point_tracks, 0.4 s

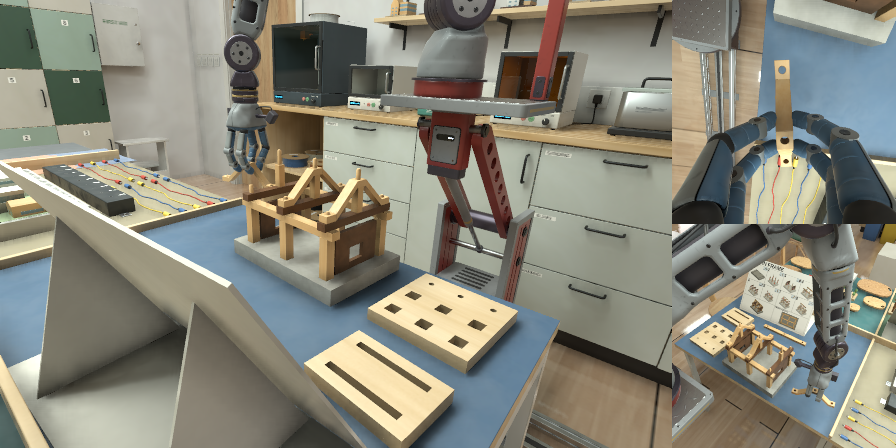R -213 -141 952, -3 93 36, -50 30 -81, 11, tips 18 -13 146, 18 14 146, -18 15 146, -18 -13 146. Base. Camera 356, 3 -93 -36
0: (245.2, 114.4, 0.909)
1: (252.0, 164.2, 0.965)
2: (243.2, 166.4, 0.940)
3: (0.018, -0.013, 0.146)
4: (0.018, 0.014, 0.146)
5: (-0.018, 0.015, 0.146)
6: (-0.018, -0.013, 0.146)
base: (0.000, 0.000, 0.000)

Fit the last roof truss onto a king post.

0: (242.4, 100.8, 0.891)
1: (247.1, 152.4, 0.944)
2: (243.3, 154.0, 0.926)
3: (0.018, 0.011, 0.132)
4: (0.018, -0.023, 0.123)
5: (-0.018, -0.020, 0.125)
6: (-0.018, 0.023, 0.124)
